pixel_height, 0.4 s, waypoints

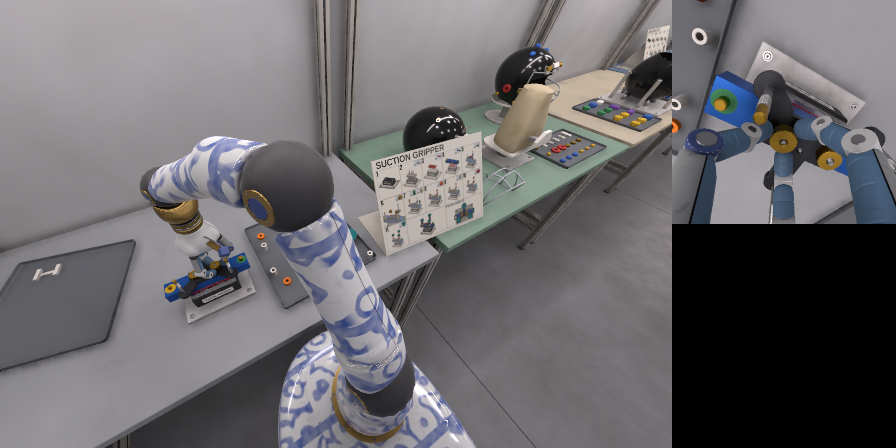R -312 539 361, 0 100 0, -87 0 -49, 24, tips 0 -20 146, 18 9 146, -17 9 146. Base. Head -30 47. Camera 657, 0 73 68, 100 0 0

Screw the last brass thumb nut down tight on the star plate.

R213263120500401500499t500502500i499500501m501500501 B500500500
